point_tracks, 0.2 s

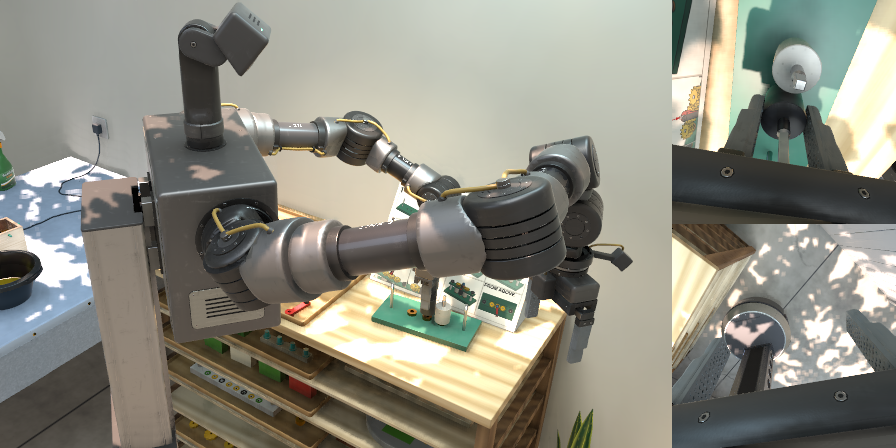R 344 171 1078, -2 88 47, 30 46 -84, 110. L 230 187 1675, -2 88 47, -48 41 -78, 37. Base. Camera 1029, 2 -88 -47
0: (564.7, 266.4, 1.022)
1: (529.3, 307.6, 1.133)
2: (575.8, 355.9, 1.024)
10: (432.1, 257.2, 1.618)
11: (423.7, 304.6, 1.653)
12: (432.2, 293.1, 1.697)
base: (0.000, 0.000, 0.000)

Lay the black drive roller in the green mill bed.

0: (564.6, 266.4, 1.021)
1: (529.2, 307.6, 1.133)
2: (575.7, 355.8, 1.024)
10: (431.9, 257.7, 1.618)
11: (424.2, 304.0, 1.656)
12: (431.3, 294.6, 1.693)
